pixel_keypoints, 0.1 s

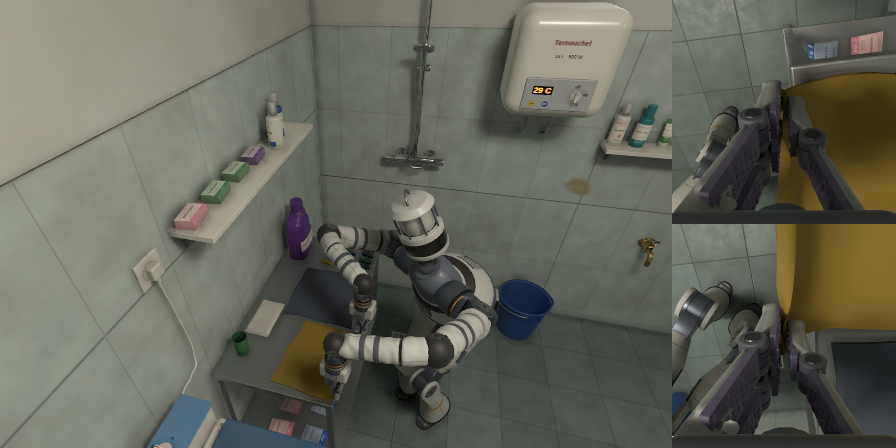R 93 383 1375, 1 81 59, -93 -21 31, 4. L 0 520 1191, 1 81 59, -93 -21 31, 4. Camera 1895, -3 -81 -59

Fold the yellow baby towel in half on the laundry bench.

R527618491529653491523650491 L499708489497741488502743491
